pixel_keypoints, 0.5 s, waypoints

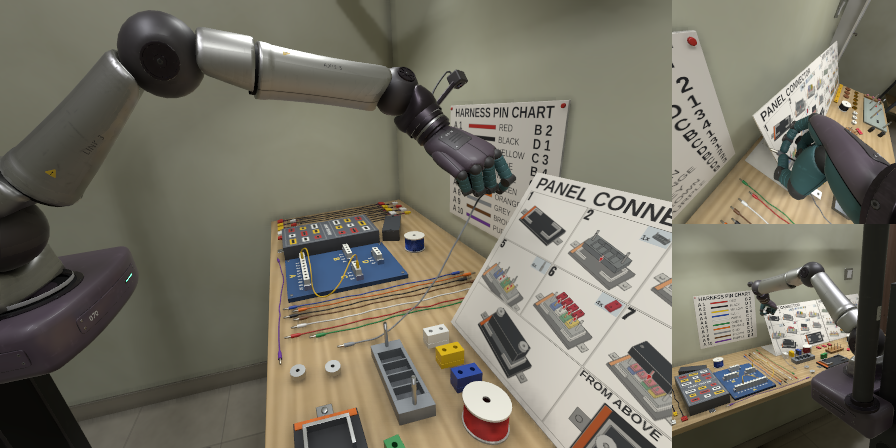R 260 -49 530, 50 74 45, 38 28 -88, 0, tips 18 38 106, 21 54 108, 6 45 62, -11 43 55, -22 42 50. Base. Camera 405, -12 -93 -35

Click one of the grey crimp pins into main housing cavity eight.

R629363500t500507496i500492494m500500500r500500500l500500500 B500500500
